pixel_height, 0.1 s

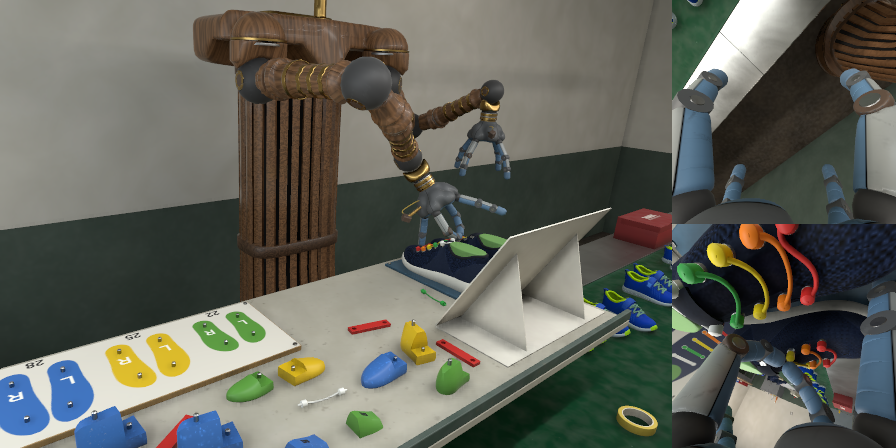R 389 457 1352, 60 78 -16, 39 -11 92, 3, tips 0 -11 163, 140 0 163, -1 11 162, -141 0 162. L 560 337 1799, 0 100 0, -79 0 -62, 195, tips 0 110 179, 110 0 179, 0 -110 179, -110 0 179. Base. Camera 557, 1 31 95, 100 -4 0

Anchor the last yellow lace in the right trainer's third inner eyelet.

R459233108500500500506t500497501i505500496m501503500r496500496 L480168220 B500500500
